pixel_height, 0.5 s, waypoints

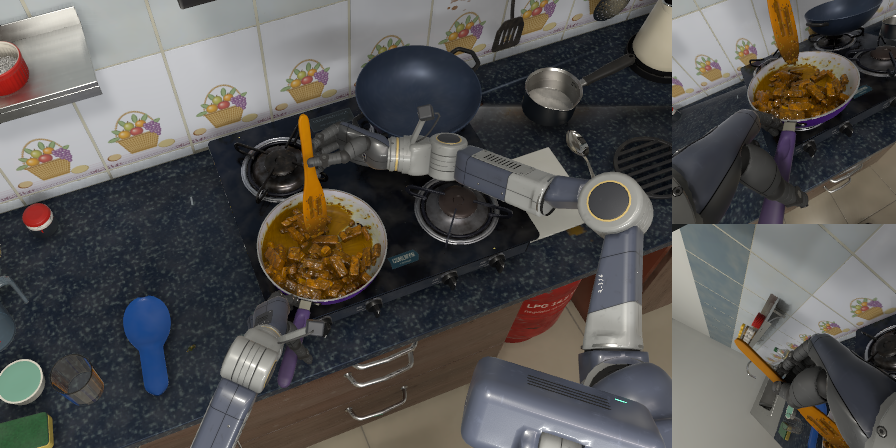R -64 946 724, -83 -9 -55, -56 7 83, 0, tips 16 38 124, 21 54 126, 3 51 126, -12 48 120, -27 49 109. L -93 1162 502, 36 93 10, 27 0 -96, 93, tips 15 7 124, 23 -101 125, 6 -101 125, -10 -40 66, -21 -39 59. Base. Camera 1351, -2 85 53, 100 2 0

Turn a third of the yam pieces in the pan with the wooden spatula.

R309155411504504499500t495526488i499484493m501494497r501495498 L292314249501493495501t499499499i501500500m500500500r500500500l500500500 B500500500
